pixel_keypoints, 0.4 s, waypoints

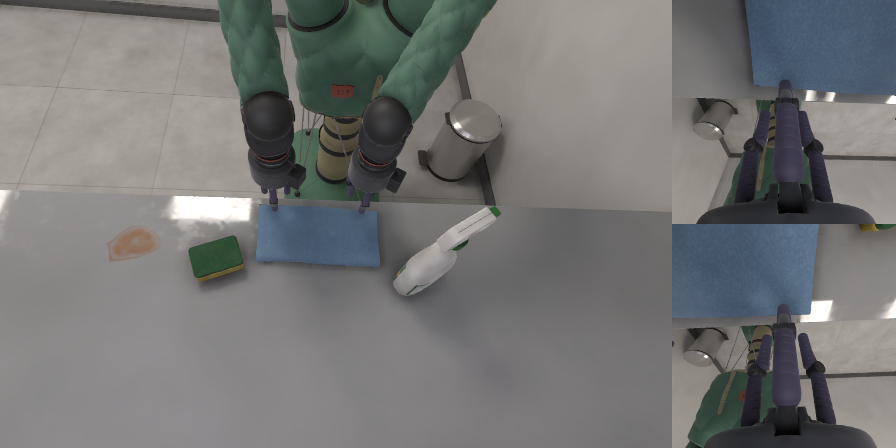R -127 -61 767, -10 42 90, -85 43 -30, 41. L 55 -56 787, -10 42 90, -85 43 -30, 41. Camera 1626, 11 -42 -90

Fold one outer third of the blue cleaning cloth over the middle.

R437407500 L537413501513468500537451500
